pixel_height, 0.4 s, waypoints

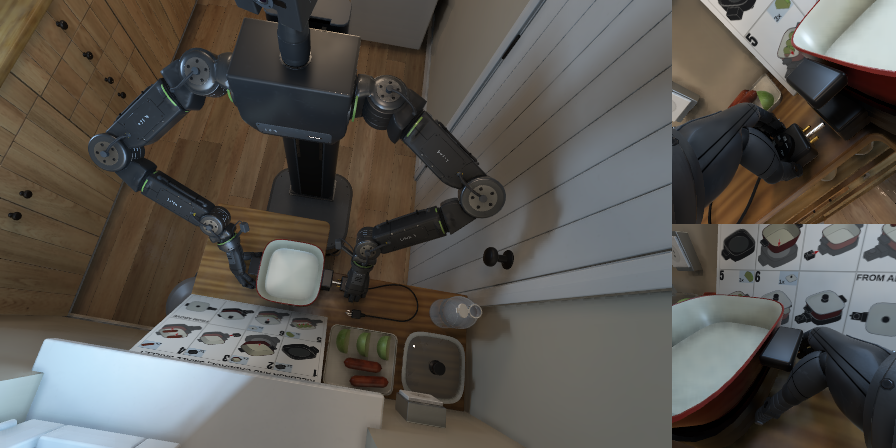R -174 973 154, 66 74 -10, -16 0 -99, 81, tips 13 -11 103, 17 89 104, 3 89 105, -10 90 102, -24 88 86. L 103 978 108, 0 100 0, 21 0 98, 39, tips 12 -12 104, 17 -64 105, 4 -64 105, -10 -64 102, -24 -58 92. Base. Camera 1007, 6 95 30, 100 -6 0

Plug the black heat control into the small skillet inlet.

R259269035500500500500t500500500i501500500m500500500l501499500 L347285030500500500485t503455480i499527491m500516495r501507499l500500500 B500500500
